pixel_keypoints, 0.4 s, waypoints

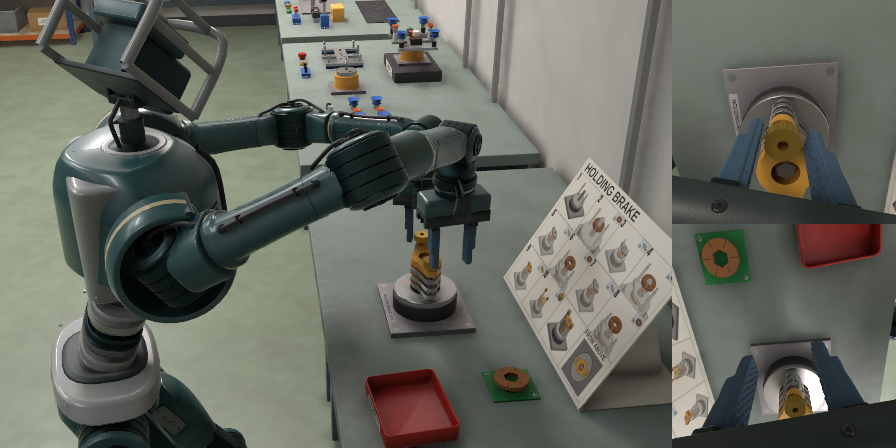R 191 56 1360, 2 89 46, -97 13 -21, 47. L 167 23 1575, 3 89 46, 98 7 -18, 37. Base. Camera 883, -1 -89 -46

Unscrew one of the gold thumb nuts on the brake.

R616452500 L587432500592526489577507511 B500500500
